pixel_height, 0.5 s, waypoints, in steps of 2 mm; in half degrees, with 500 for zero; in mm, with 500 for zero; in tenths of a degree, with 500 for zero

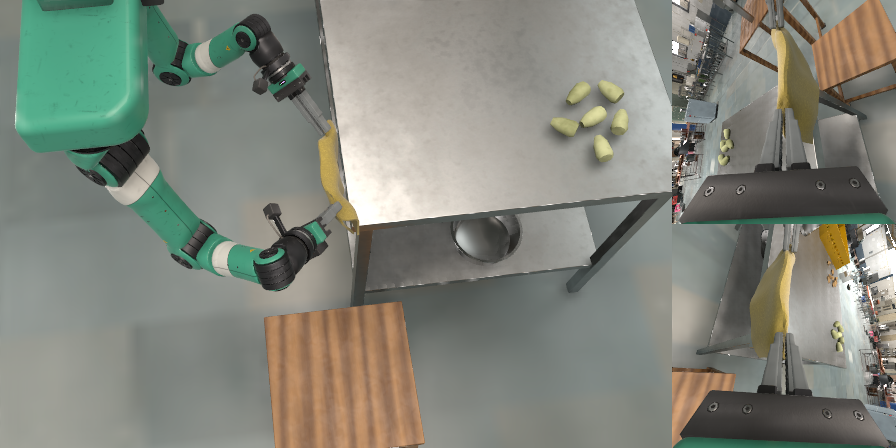R 3 1363 619, 43 53 73, 71 -70 9, 4. L -21 1364 810, 59 54 -60, -72 69 -9, 4. Base. Camera 2316, 0 92 39, 100 -1 0

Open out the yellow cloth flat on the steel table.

R331208476500500500496 L320127476500500500496 B468500500
